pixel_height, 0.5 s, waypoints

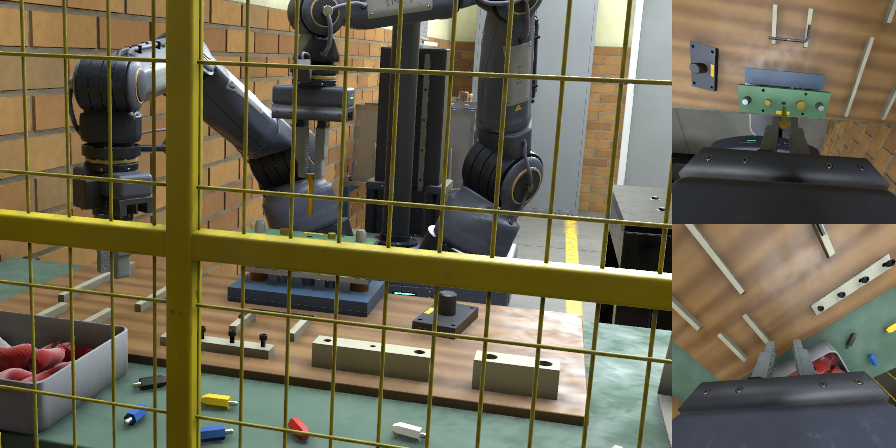R -268 271 1025, 1 100 0, 71 0 -70, 26. L -30 168 1227, 0 100 0, -97 0 26, 13. Base. Camera 376, 1 20 98, 100 -4 0

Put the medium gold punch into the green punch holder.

R113264105 L310188179500500501487 B500500500
